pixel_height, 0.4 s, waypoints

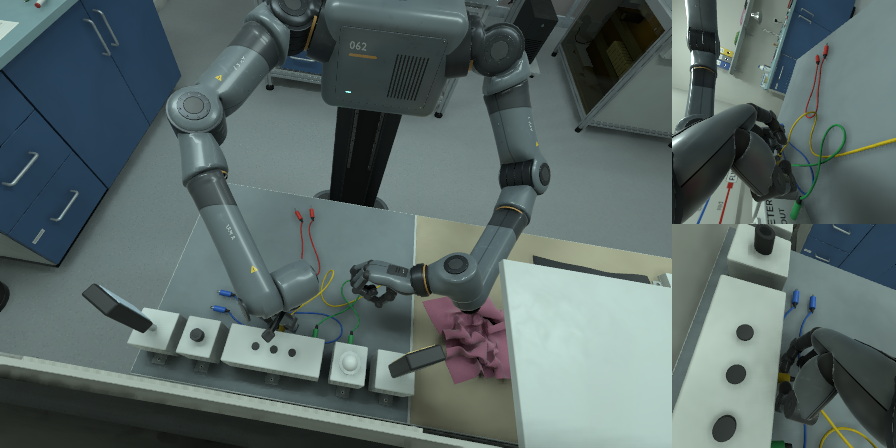R -66 765 170, 29 90 -33, -76 43 49, 3, tips 16 32 107, 25 57 110, 6 45 63, -14 43 56. L 108 703 228, -45 84 -32, 82 23 -53, 11, tips 17 -27 108, 26 -66 109, 6 -44 75, -13 -40 67. Base. Camera 793, 6 86 50, 100 -7 0

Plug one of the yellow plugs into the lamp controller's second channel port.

R288296062501503498509t501494500i501509499m500498507r500498506 L393272071524510465499t500500500i500501500m500500500r500500500 B500500500
